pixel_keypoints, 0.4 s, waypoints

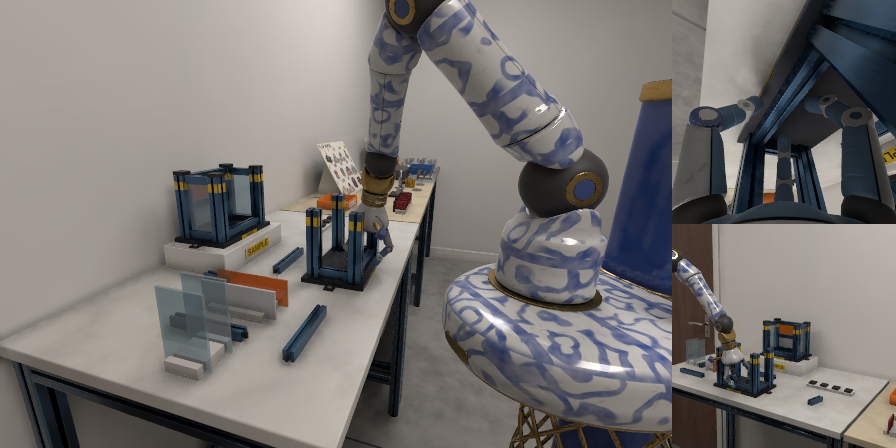R 67 81 861, -13 88 45, -93 -26 25, 54, tips 0 -35 147, 30 18 147, -30 18 147. Base. Camera 355, 1 -96 -28

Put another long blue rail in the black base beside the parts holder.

R534396438542476439510463443t500500500i500500500m500500500 B500500500
